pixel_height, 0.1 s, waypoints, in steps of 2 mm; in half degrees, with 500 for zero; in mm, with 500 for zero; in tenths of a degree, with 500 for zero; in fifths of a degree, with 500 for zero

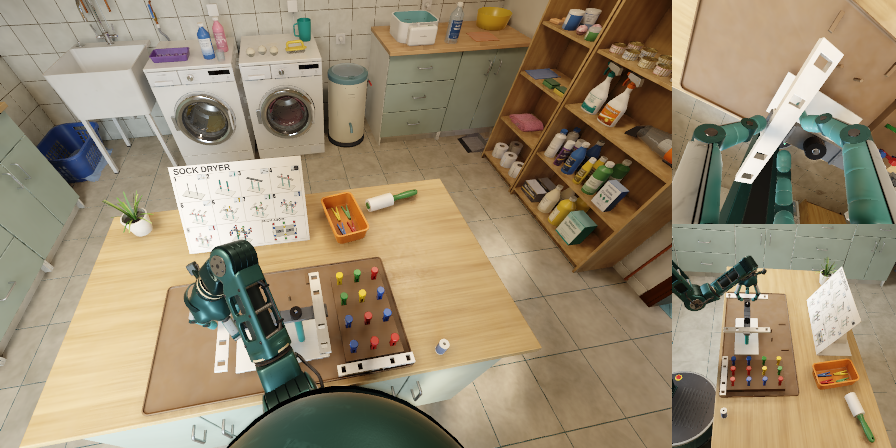R -251 680 293, 0 100 0, 98 0 18, 49, tips 0 -33 153, 28 16 152, -28 16 152. Base. Head 5 49. Camera 1735, 0 75 66, 100 0 0

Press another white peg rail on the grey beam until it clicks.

R229321527500500500501t500500500i501500500m500500500 B500500500 E505501
